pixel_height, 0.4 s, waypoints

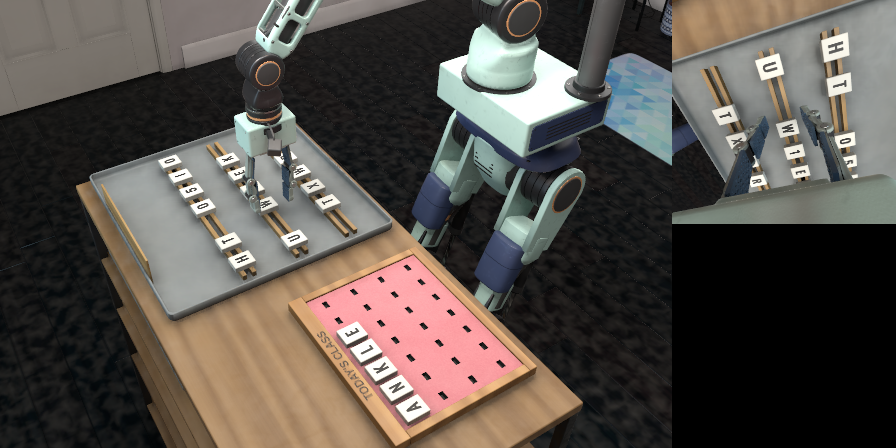R -135 880 1090, 0 100 0, -86 0 -52, 58. Base. Camera 957, -1 66 75, 100 1 0

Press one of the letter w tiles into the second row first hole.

R264190064500500500500 B500500500
